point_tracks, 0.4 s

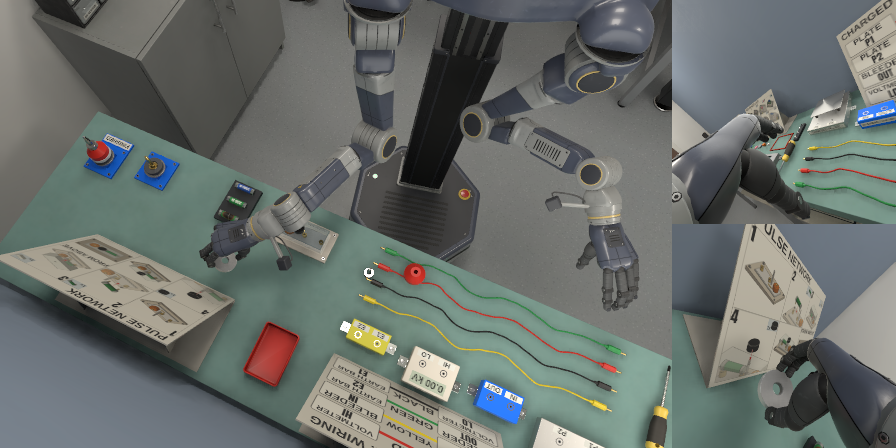R -270 84 1126, -37 41 83, -89 10 -44, 48, tips 15 9 124, 24 73 126, 7 73 125, -10 41 57, -22 42 51. L 550 128 997, 9 76 64, -12 -63 76, 96, tips 15 12 123, 21 -106 124, 4 -106 125, -13 -107 122, -28 -104 102. Base. Camera 1181, -2 -34 -94
0: (231.6, 238.7, 1.026)
1: (236.3, 256.0, 1.141)
2: (207.9, 259.7, 1.111)
3: (0.015, 0.009, 0.124)
4: (0.024, 0.073, 0.126)
5: (0.007, 0.073, 0.125)
6: (-0.010, 0.041, 0.057)
7: (-0.022, 0.042, 0.051)
10: (610.3, 241.8, 0.920)
11: (579.7, 264.2, 1.041)
12: (609.6, 304.1, 0.953)
13: (0.015, 0.012, 0.123)
14: (0.021, -0.106, 0.124)
15: (0.004, -0.106, 0.125)
16: (-0.013, -0.107, 0.122)
17: (-0.028, -0.104, 0.102)
base: (0.000, 0.000, 0.000)

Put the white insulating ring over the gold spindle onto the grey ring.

0: (214.6, 224.4, 1.035)
1: (218.6, 243.0, 1.148)
2: (196.0, 245.3, 1.125)
3: (0.016, 0.023, 0.124)
4: (0.023, 0.066, 0.124)
5: (0.006, 0.066, 0.123)
6: (-0.010, 0.042, 0.056)
7: (-0.021, 0.042, 0.051)
10: (610.3, 241.7, 0.920)
11: (579.7, 264.1, 1.041)
12: (609.6, 304.1, 0.953)
